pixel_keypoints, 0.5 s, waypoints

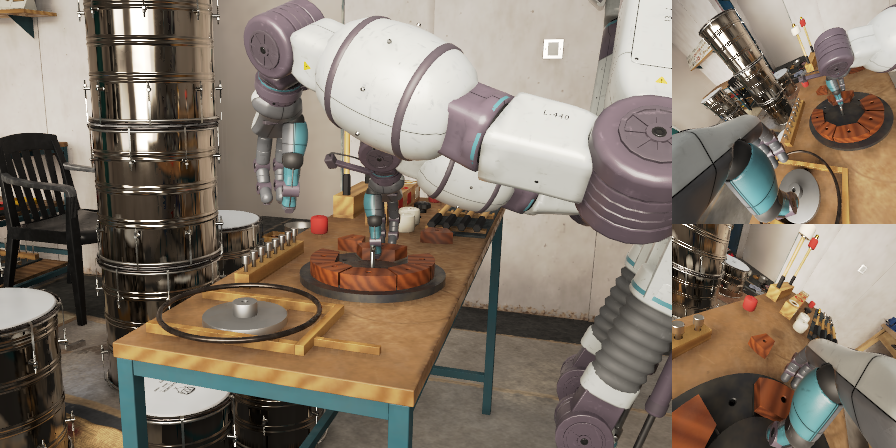R 94 40 1371, 0 98 22, 26 -21 94, 68, tips 21 14 153, 30 103 155, 5 102 154. L -81 -43 987, 0 97 22, 33 21 -92, 50, tips 21 -23 153, 29 -93 154, 6 -93 154. Camera 390, 1 -98 -22

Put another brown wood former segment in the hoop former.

R538401517530491515543479518t500500500i500500500m500501500 L445336500452462498440450502t500500500i500501500m500500500
